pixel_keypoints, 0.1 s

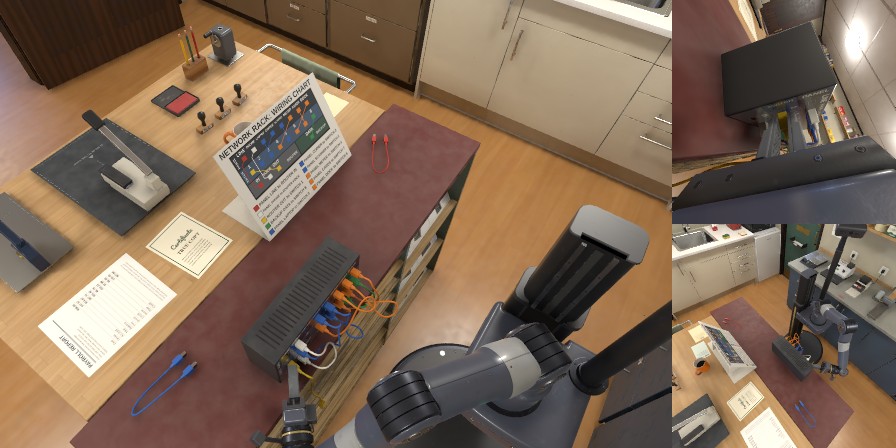R -98 340 1055, -11 -81 58, 1 -58 -81, 13. Base. Camera 2005, 0 -58 -82

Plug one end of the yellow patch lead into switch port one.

R459799502455719497455715507 B500500500
